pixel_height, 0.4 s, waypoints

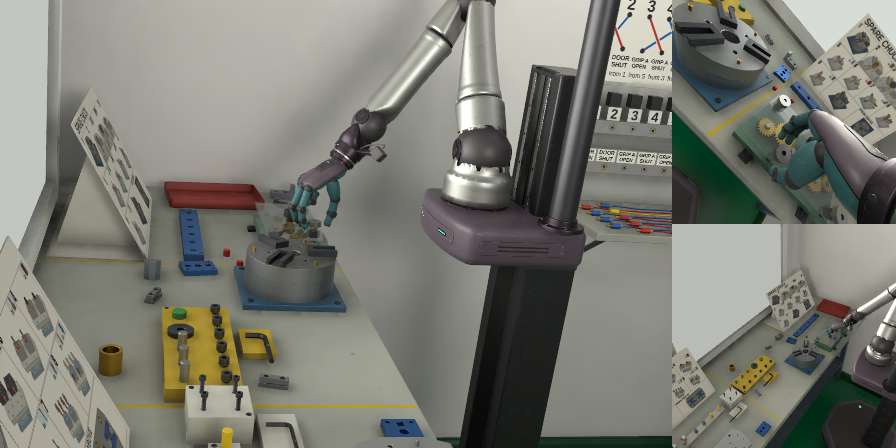R 20 561 1802, 1 100 1, -89 1 -45, 42, tips 15 18 124, 24 75 125, 6 75 125, -9 40 66, -21 39 59. Base. Camera 631, 3 30 95, 99 -11 0

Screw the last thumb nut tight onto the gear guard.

R314220071498396501501t500499500m500501500r500499499l500500500 B500500500
